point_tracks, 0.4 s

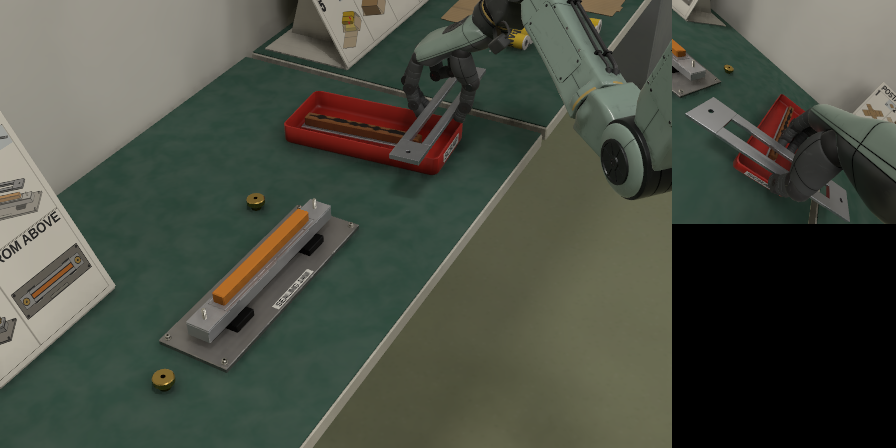R 168 -186 1541, 4 79 61, -90 -24 37, 43, tips 19 25 148, 31 86 150, 8 86 149, -13 52 68. Camera 1737, -4 -79 -61
0: (442.0, 39.6, 1.467)
1: (458.1, 111.3, 1.529)
2: (421.5, 103.6, 1.552)
3: (0.019, 0.025, 0.148)
4: (0.031, 0.086, 0.150)
5: (0.008, 0.086, 0.149)
6: (-0.013, 0.052, 0.068)

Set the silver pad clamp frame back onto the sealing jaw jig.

0: (422.1, 42.8, 1.428)
1: (435.0, 115.5, 1.492)
2: (406.5, 109.2, 1.510)
3: (0.021, 0.044, 0.145)
4: (0.030, 0.076, 0.148)
5: (0.007, 0.077, 0.147)
6: (-0.013, 0.051, 0.068)
